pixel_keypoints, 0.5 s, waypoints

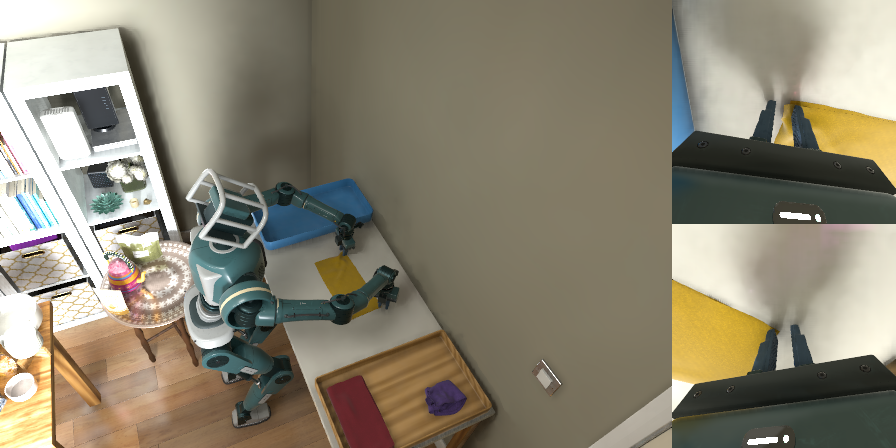R 201 344 1972, 2 70 72, 94 23 -25, 20. L 34 124 2164, -8 63 77, 42 72 -54, 24. Base. Camera 2451, 4 -68 -73

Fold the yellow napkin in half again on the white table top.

R546585488537609488550612490 L510510491510543486505528493 B500500500
